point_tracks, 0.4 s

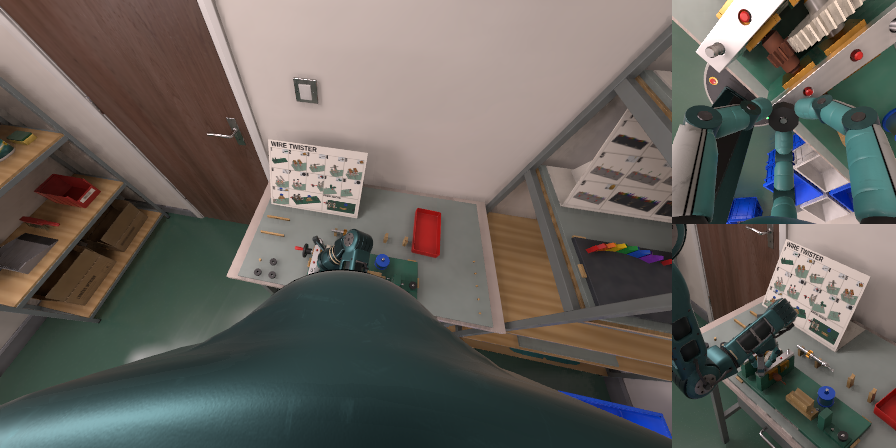R -11 175 808, 0 50 87, 99 -11 7, 27, tips 0 -22 152, 18 10 151, -20 11 153. Base. Camera 912, 0 -50 -87
0: (331.6, 259.6, 0.704)
1: (325.5, 272.3, 0.806)
2: (338.3, 270.6, 0.810)
3: (0.000, -0.022, 0.152)
4: (0.018, 0.010, 0.151)
5: (-0.020, 0.011, 0.153)
base: (0.000, 0.000, 0.000)

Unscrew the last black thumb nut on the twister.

0: (332.1, 259.5, 0.704)
1: (325.3, 272.4, 0.806)
2: (339.4, 270.6, 0.810)
3: (0.000, -0.024, 0.151)
4: (0.020, 0.011, 0.150)
5: (-0.023, 0.012, 0.152)
